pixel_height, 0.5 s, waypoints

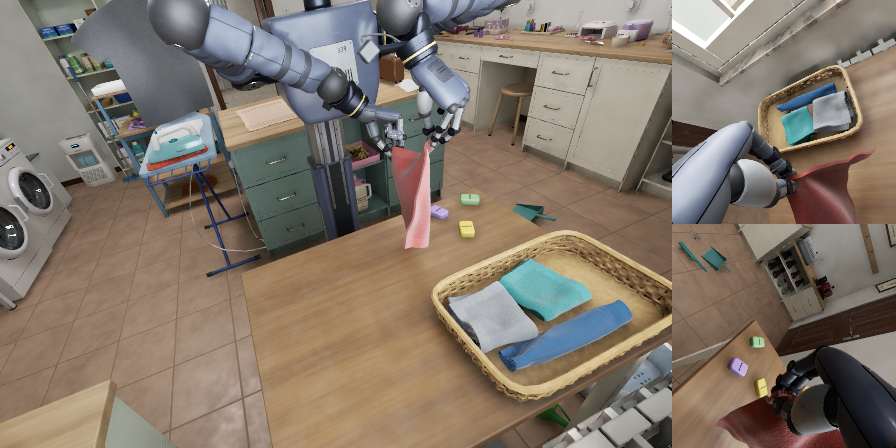R 87 353 746, 19 92 -33, 89 -2 45, 0, tips 16 44 122, 24 57 125, 6 55 124, -10 43 56, -22 41 51. L 148 254 571, -5 97 22, -69 -19 70, 0, tips 13 -38 126, 20 -49 125, 8 -50 126, -10 -43 56, -22 -42 51. Base. Camera 584, -9 59 80, 99 15 0

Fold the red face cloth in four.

Rt502517492i498490496m499490495r500500500l500500500 L433138330500500500501t505469486i499514494m497514492r500500500l501501501 B500500500
